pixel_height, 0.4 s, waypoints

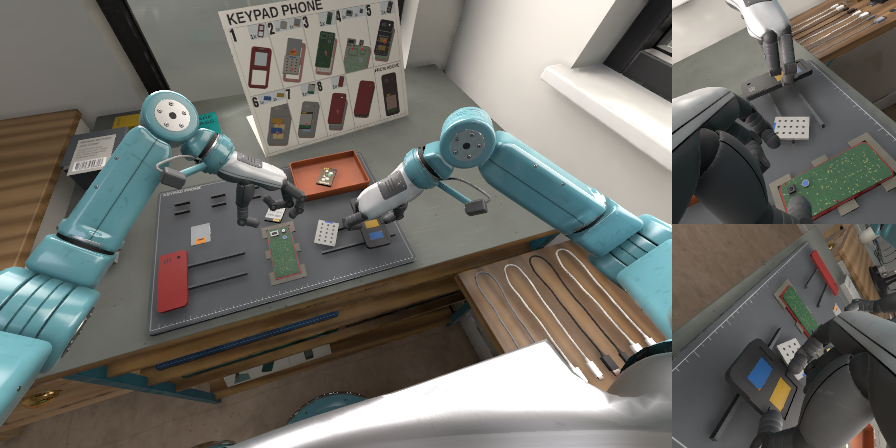R 68 435 309, -6 98 19, -96 -1 -29, 26, tips 17 19 108, 16 76 108, 6 45 63. L -110 416 300, 10 94 -33, -96 0 -29, 34, tips 15 -13 110, 16 -80 111, 6 -44 74. Base. Camera 479, 0 81 58, 100 0 0

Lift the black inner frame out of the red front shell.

R375231015500500500485t500518493i504482492m500500500 L274222063500500500501t501501500i500500500m500500500 B499500500
